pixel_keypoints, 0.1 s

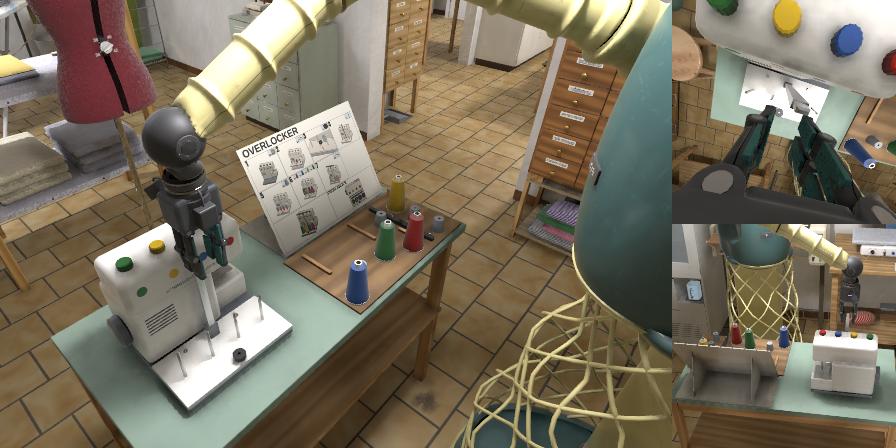R -228 60 785, 1 79 61, 67 -46 58, 32. Camera 794, 0 -79 -61

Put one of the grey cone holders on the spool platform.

R355466499356561499381539499
